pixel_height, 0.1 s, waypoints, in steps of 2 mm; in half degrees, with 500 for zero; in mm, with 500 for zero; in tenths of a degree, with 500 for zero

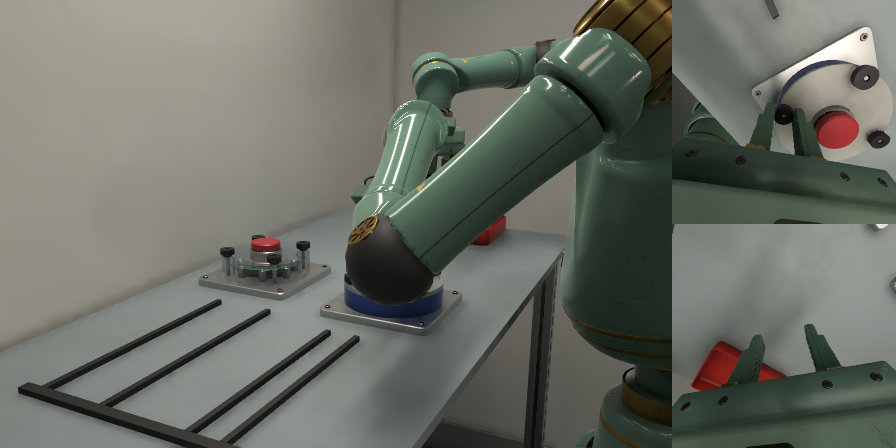R 175 248 1257, 0 100 0, -92 0 -38, 50. L 106 311 939, 0 100 0, -36 0 93, 23. Base. Camera 1195, 0 24 97, 100 0 0

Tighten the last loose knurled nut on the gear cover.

R429193474500501500500 L410282440501500500477 B500500500
